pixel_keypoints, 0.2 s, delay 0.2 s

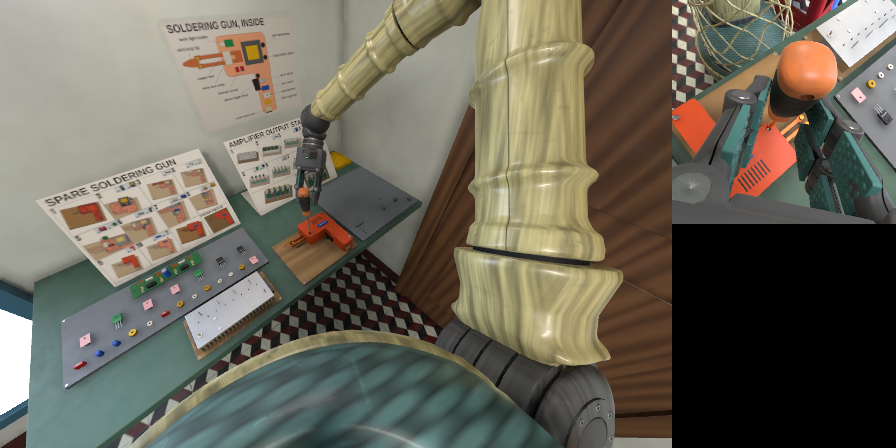R -88 -78 688, -12 98 14, -98 -14 14, 33. Base. Head -27 47. Camera 1455, 0 -68 -73

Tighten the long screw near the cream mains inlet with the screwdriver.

R478404501474464507468462502 B500500500 E501500
